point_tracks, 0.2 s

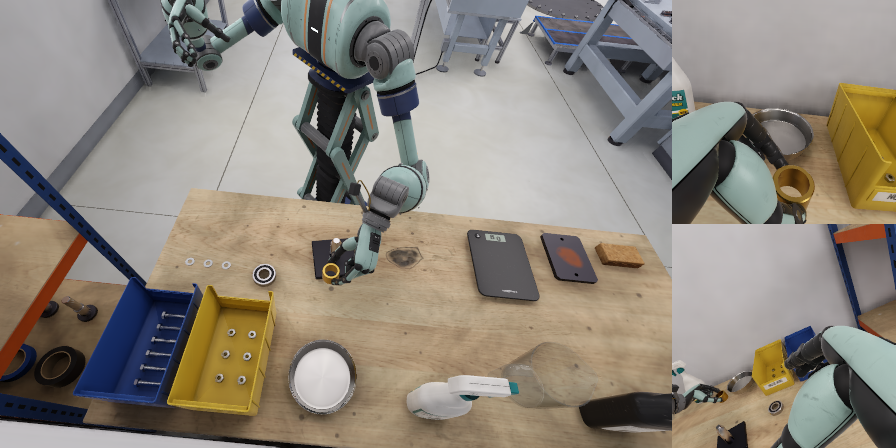R -311 -438 778, 71 67 22, -46 68 -57, 96, tips 15 -12 123, 21 106 124, 4 106 125, -13 107 122. L -4 110 728, -69 52 50, -20 -81 56, 21, tips 15 -21 124, 16 -70 125, 7 -45 63, -10 -42 56. Camera 797, 7 -58 -81
0: (168.3, 4.7, 0.751)
1: (224.1, 36.8, 0.811)
2: (191.3, 53.5, 0.744)
3: (0.015, -0.012, 0.123)
4: (0.021, 0.106, 0.124)
5: (0.004, 0.106, 0.125)
6: (-0.013, 0.107, 0.122)
10: (372.4, 245.5, 0.667)
11: (331.6, 262.9, 0.739)
12: (335.1, 278.8, 0.716)
13: (0.015, -0.021, 0.124)
14: (0.016, -0.070, 0.125)
15: (0.007, -0.045, 0.063)
16: (-0.010, -0.042, 0.056)

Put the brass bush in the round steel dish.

0: (168.4, 4.5, 0.752)
1: (224.2, 36.7, 0.811)
2: (191.5, 53.2, 0.744)
10: (369.9, 268.3, 0.638)
11: (328.5, 289.0, 0.704)
12: (331.3, 299.8, 0.690)
13: (0.017, -0.035, 0.121)
14: (0.017, -0.055, 0.122)
16: (-0.010, -0.041, 0.057)
